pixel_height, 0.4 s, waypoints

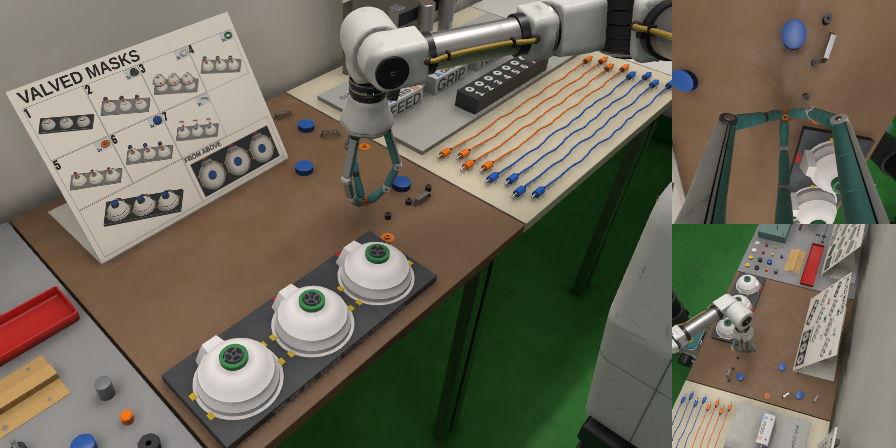R 49 671 822, -1 100 0, 43 0 -90, 10, tips 0 -9 199, 11 7 200, -11 6 200. Base. Camera 719, 0 67 74, 100 0 0

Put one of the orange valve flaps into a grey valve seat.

R334222071500500500490t500512496i485491494m515491493 B500500500
